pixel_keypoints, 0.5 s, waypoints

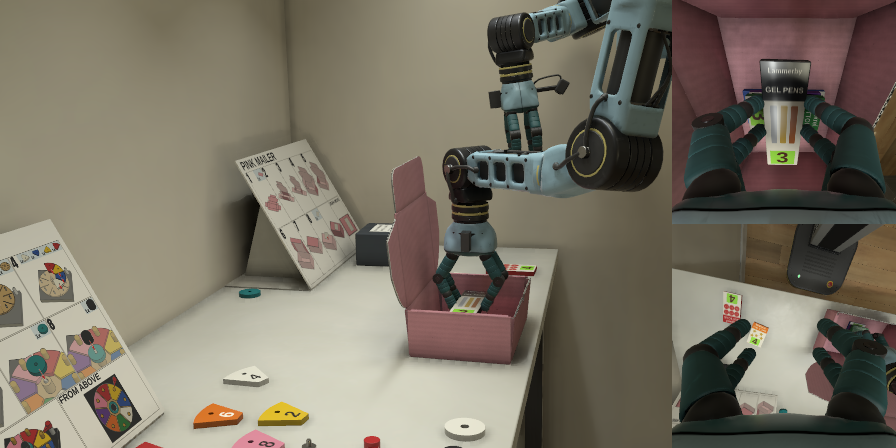R 352 -131 1543, 16 97 18, -11 20 -97, 68, tips 19 -42 131, 19 42 131, -19 42 131, -19 -42 131. L 224 125 1376, 4 98 19, 94 3 -33, 38, tips 19 27 130, 19 -27 130, -19 -28 130, -19 26 130. Base. Camera 1263, -4 -98 -20

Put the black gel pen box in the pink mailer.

R679297500684389501690398498t500499500i500500500m500501500r500499500 L632514501654621500612617503t500508501i500493500m500492500r500508500 B500500500
